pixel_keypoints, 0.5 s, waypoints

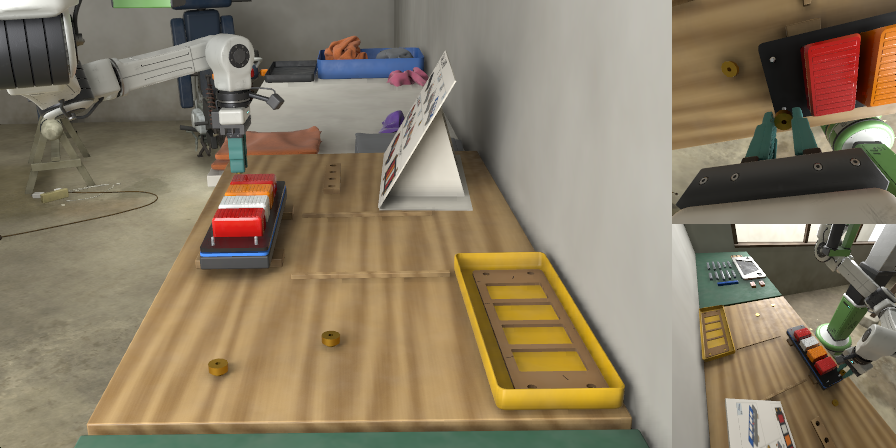R -200 -123 1609, 3 94 34, -3 34 -94, 24. Base. Camera 533, -3 -94 -35

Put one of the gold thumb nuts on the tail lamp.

R399334503404417496403421510 B500500500
